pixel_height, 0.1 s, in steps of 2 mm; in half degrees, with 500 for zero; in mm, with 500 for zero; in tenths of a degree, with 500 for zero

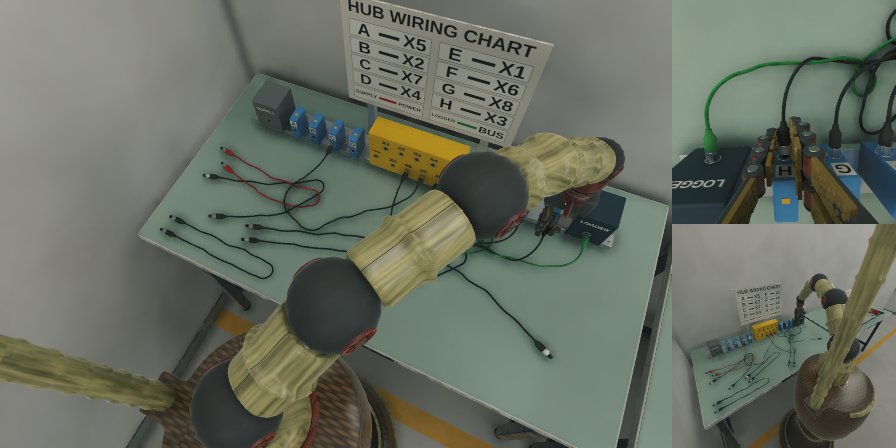R 418 1001 475, -1 100 -1, -90 -1 44, 14. Base. Camera 1923, -8 89 45, 100 9 0

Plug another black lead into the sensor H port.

R548223462501500499494 B500500500
